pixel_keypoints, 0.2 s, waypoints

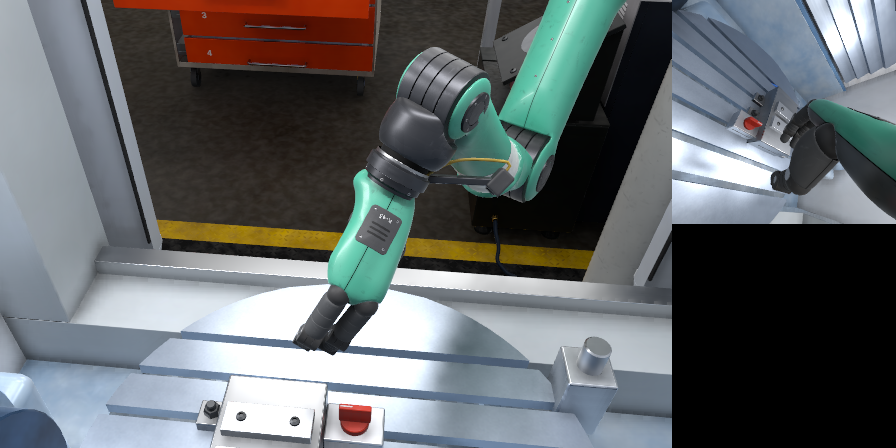R -2 96 676, -34 53 78, -35 70 -62, 55, tips 21 20 153, 30 96 155, 6 96 154. Camera 1609, 0 -75 -66

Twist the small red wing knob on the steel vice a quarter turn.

R558616453517640461500734452t500500500i500500500m500500500
